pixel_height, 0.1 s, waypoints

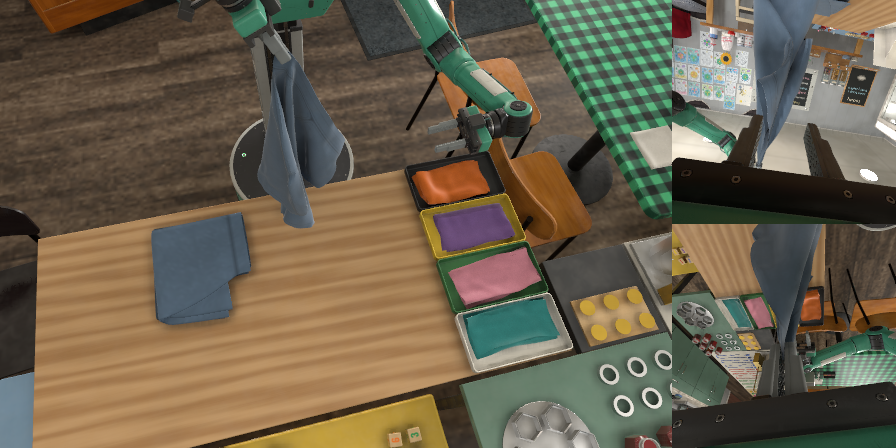R -74 613 602, 46 89 -5, -21 16 96, 3. L 281 941 658, -97 9 -24, 25 0 -97, 45. Base. Camera 1293, 3 91 41, 100 -3 0

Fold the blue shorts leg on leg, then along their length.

R281052681500500500498 L435138352500500499500 B500500500
